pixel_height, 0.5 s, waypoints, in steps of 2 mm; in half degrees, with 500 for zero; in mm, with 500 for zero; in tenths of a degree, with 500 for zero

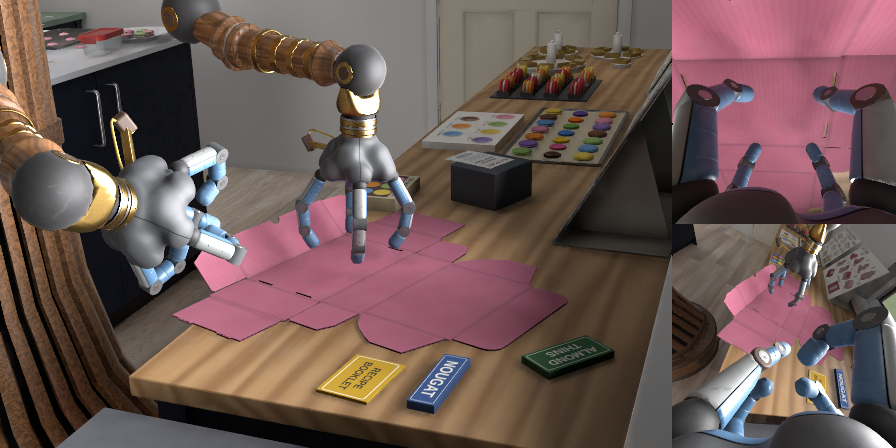R -183 414 1165, 44 44 78, 74 31 -59, 15, tips 0 0 178, 35 0 132, 0 34 132, -34 0 132. L 3 571 1507, -7 100 0, -5 0 100, 116, tips 0 68 179, 69 0 179, 0 -68 179, -67 -1 179. Base. Camera 1411, -2 34 94, 100 5 0

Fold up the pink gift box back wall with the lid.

R209224499500500500499t500501500i500500500m500500500r500500500 L404224422500498508501t500500500i499500500m500499500r500500500 B500500500
